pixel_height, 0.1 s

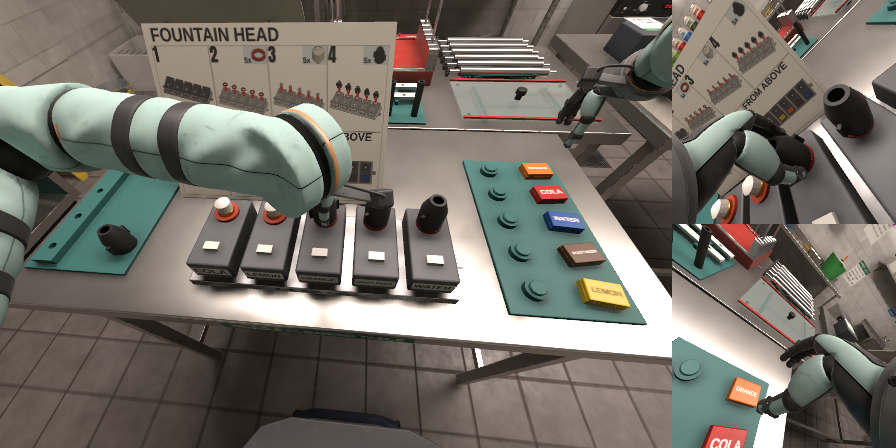R 415 287 417, 0 100 0, 35 0 94, 59, tips 13 3 105, 18 75 105, 4 75 105. L -28 314 264, 1 100 1, 5 1 -100, 36, tips 13 -14 105, 18 -63 106, 4 -62 106. Base. Head 5 37. Camera 403, -2 81 59, 100 3 0

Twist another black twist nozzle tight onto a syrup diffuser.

R566128116500500500501t500500500i500500500m500500500 L324206088500520500477t501477494i499514496m500508497 B500500500
